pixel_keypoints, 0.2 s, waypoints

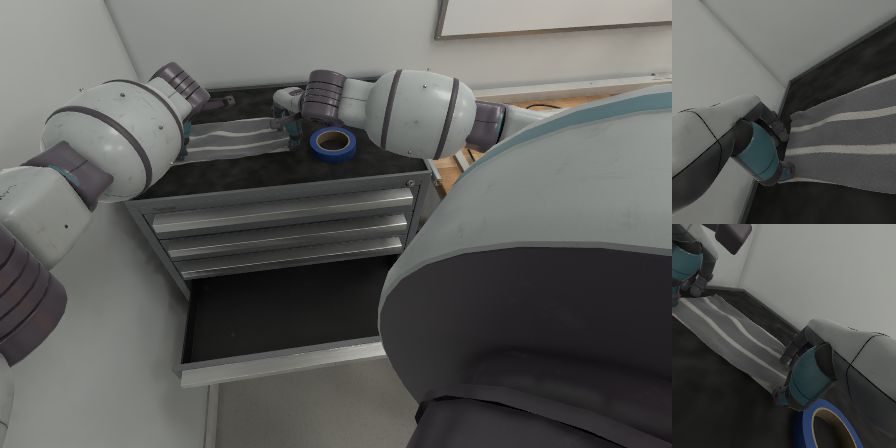R -119 -220 879, -17 45 88, -39 -85 36, 43, tips 21 27 152, 30 91 154, 6 91 154. L -388 -189 855, -24 59 77, 60 71 -36, 40, tips 21 -29 153, 30 -89 155, 6 -89 154. Camera 1519, 0 -64 -76

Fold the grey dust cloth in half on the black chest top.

R454313506457383504447352507t500496502i500499500m500500500 L326322503338399501325372504t501503501
